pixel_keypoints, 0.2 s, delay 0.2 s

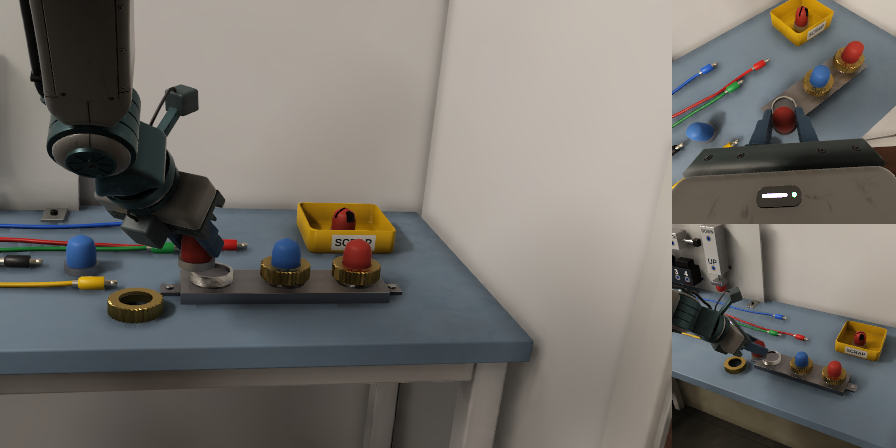R -151 18 834, 22 45 86, 92 20 -34, 32. Camera 375, 9 -94 -33

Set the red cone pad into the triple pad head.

R333451544369525533385531546
